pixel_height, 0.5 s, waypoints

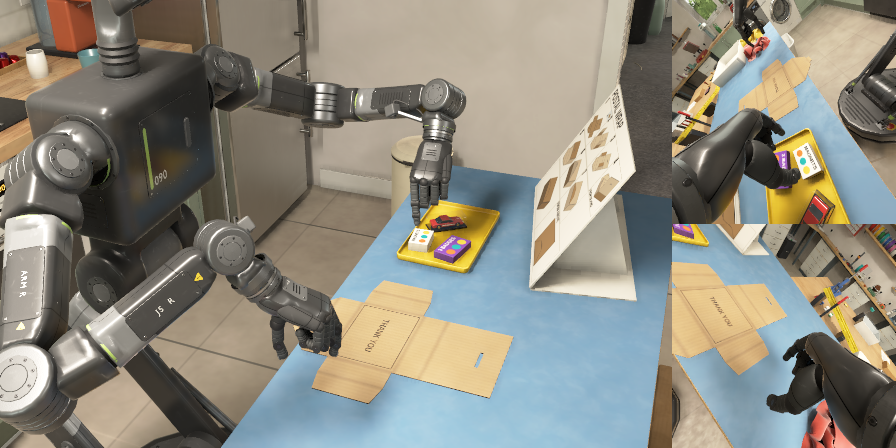R -65 754 934, 0 100 0, 100 0 3, 40, tips 15 9 125, 15 84 125, 6 44 75, -10 40 67, -21 39 59. L 149 777 1402, 0 100 0, 32 0 95, 38, tips 15 -12 125, 15 -88 128, 6 -44 73, -10 -40 66, -21 -39 59. Base. Camera 869, -2 50 87, 100 3 0

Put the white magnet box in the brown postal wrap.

R307349116500500500501t499500500i500500500m500500500r500500500l500501500 L419221058500500500505t500507500i500498498m500500501r500500501l500500501 B500500500
